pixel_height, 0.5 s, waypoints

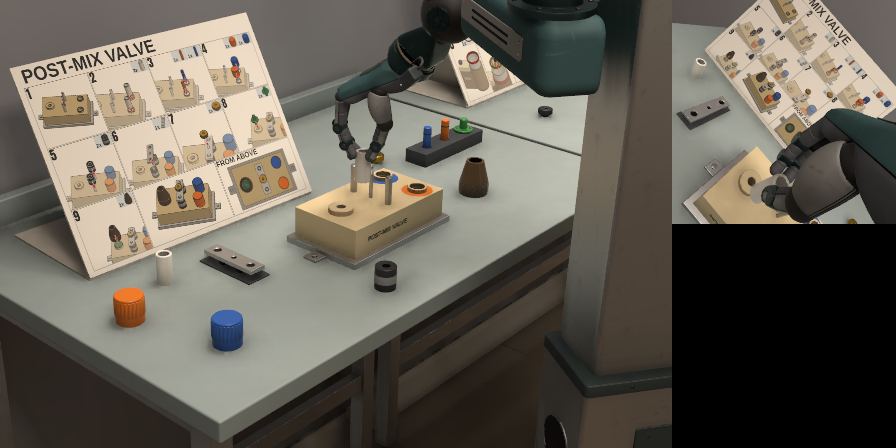R 43 575 1428, 0 100 0, -85 0 52, 13, tips 15 33 124, 21 59 124, 4 62 125. Base. Camera 731, 1 43 90, 100 -1 0

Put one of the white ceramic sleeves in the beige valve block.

R379123155500531499487t500510497i500495498m500494498 B500500500
